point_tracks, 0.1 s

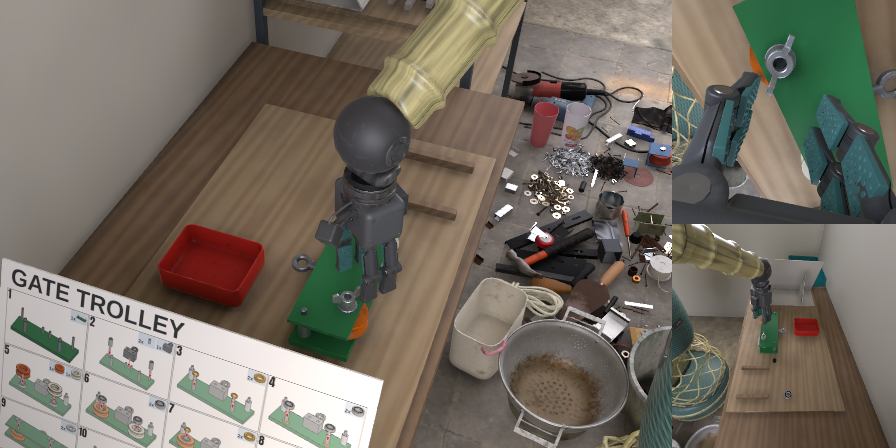R 40 62 1013, 0 70 71, -50 -62 61, 50. Camera 875, 1 -70 -72
0: (367.8, 204.8, 0.927)
1: (378.7, 286.7, 0.992)
2: (351.4, 252.5, 1.034)

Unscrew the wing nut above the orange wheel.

0: (354.6, 218.5, 0.910)
1: (366.7, 300.8, 0.974)
2: (339.4, 265.4, 1.016)
